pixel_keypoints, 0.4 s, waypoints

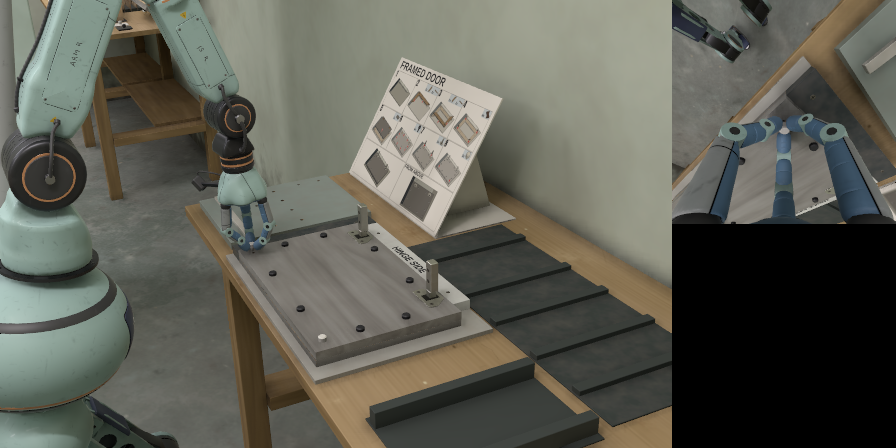R -160 34 1542, 10 90 42, 78 -34 53, 8, tips 0 -11 146, 10 6 146, -12 7 146. Base. Camera 699, -5 -91 -41

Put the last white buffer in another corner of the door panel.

R405439500409530502418525499t500506497i490496495m508495495 B500500500
